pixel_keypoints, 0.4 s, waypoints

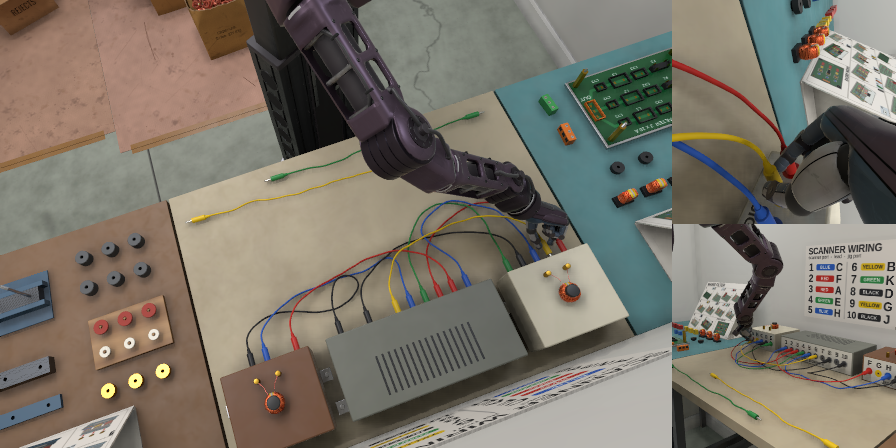R 424 37 954, 22 83 52, 96 -29 6, 4, tips 13 28 104, 13 51 105, 6 37 55, -8 36 49, -18 34 44. Base. Camera 965, -5 -36 -93

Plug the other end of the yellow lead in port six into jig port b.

R704448504698527504711520504t500499500i500500500m500500502r500500502l500500501 B500500500
